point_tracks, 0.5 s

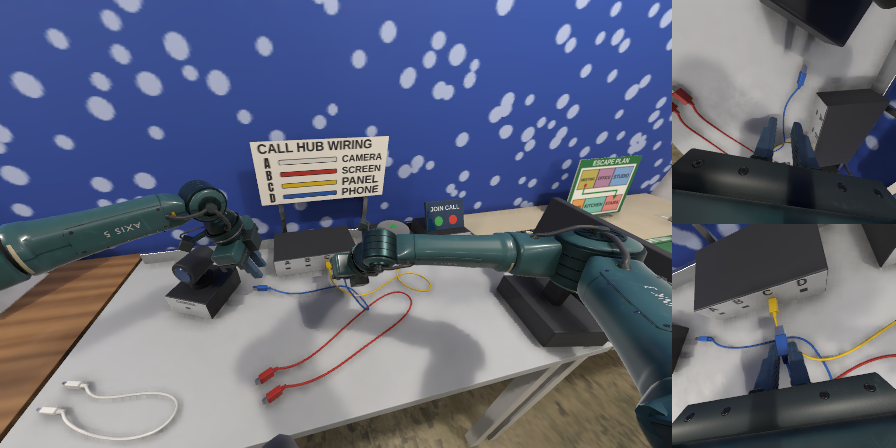R 19 134 587, -29 43 86, 95 0 32, 14. L -183 104 530, 23 69 68, 1 -70 71, 21. Base. Camera 505, 0 -85 -53
0: (359.8, 261.2, 0.484)
1: (336.2, 274.4, 0.582)
2: (348.2, 273.5, 0.593)
10: (229.8, 233.5, 0.448)
11: (259.6, 260.1, 0.544)
12: (255.3, 274.6, 0.515)
base: (0.000, 0.000, 0.000)

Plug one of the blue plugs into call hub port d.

0: (359.2, 259.6, 0.529)
1: (345.9, 270.7, 0.636)
2: (352.8, 269.7, 0.640)
10: (236.1, 231.8, 0.498)
11: (252.9, 263.9, 0.583)
12: (252.4, 275.2, 0.550)
